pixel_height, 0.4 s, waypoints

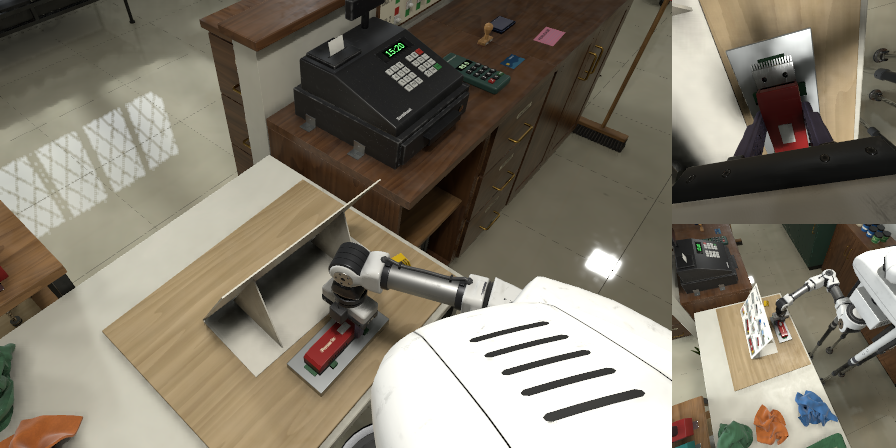R 25 942 532, 1 100 1, 75 1 -66, 45. Base. Camera 1004, 0 75 66, 100 0 0

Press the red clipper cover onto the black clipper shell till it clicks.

R348323061499500501490 B500500500
